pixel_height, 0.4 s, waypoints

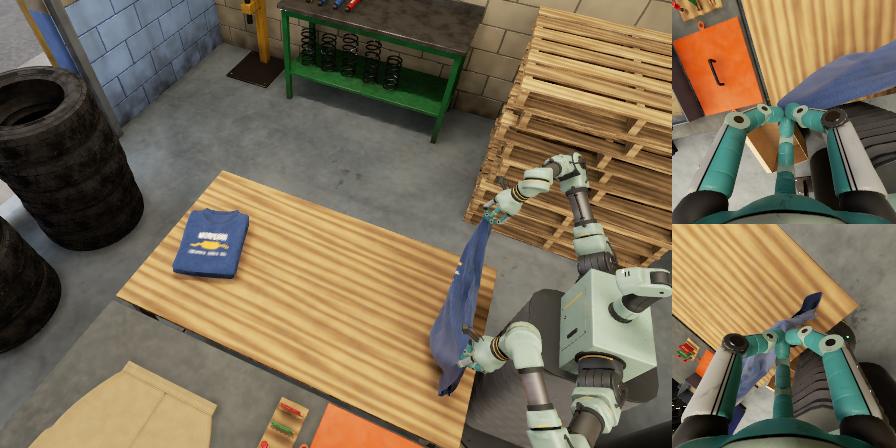R 614 1165 936, -31 95 11, 92 33 -24, 0, tips 0 -7 144, 7 6 144, -5 1 142. L 422 1168 402, -31 95 11, 16 -7 99, 2, tips 0 10 145, 4 -6 143, -9 -1 143. Base. Camera 1604, 3 80 60, 100 -4 0

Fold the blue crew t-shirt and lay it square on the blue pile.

R493207484499500498536t500527479i468479467m531484470 L469359477499498498533t500471478i469521467m533515470 B500501500
